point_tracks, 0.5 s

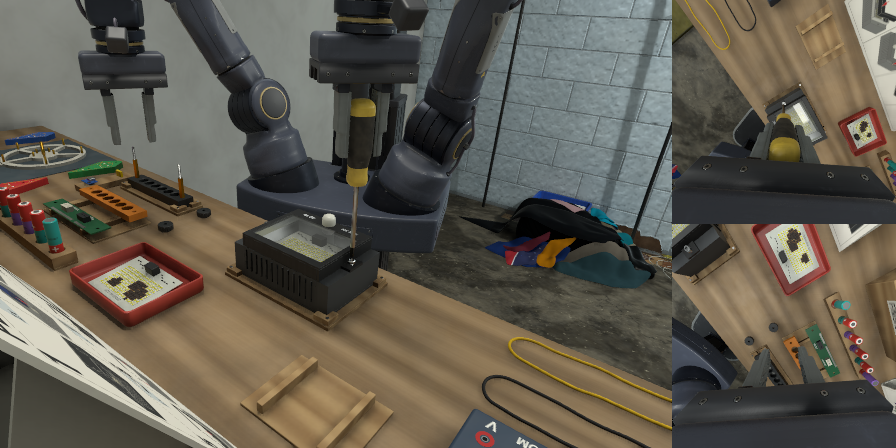R -314 -139 698, -5 90 44, -89 16 -43, 39. L 26 -92 524, -4 90 44, -96 8 -27, 29. Base. Camera 1163, 5 -90 -43
0: (120.4, 51.6, 0.645)
1: (153.1, 132.4, 0.710)
2: (111.9, 135.3, 0.685)
10: (365.0, 33.1, 0.472)
11: (337.2, 145.0, 0.518)
12: (377.1, 143.5, 0.531)
base: (0.000, 0.000, 0.000)

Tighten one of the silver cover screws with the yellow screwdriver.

0: (120.4, 51.6, 0.645)
1: (153.1, 132.4, 0.710)
2: (112.0, 135.3, 0.685)
10: (367.3, 33.7, 0.471)
11: (358.4, 147.4, 0.515)
12: (360.2, 142.7, 0.533)
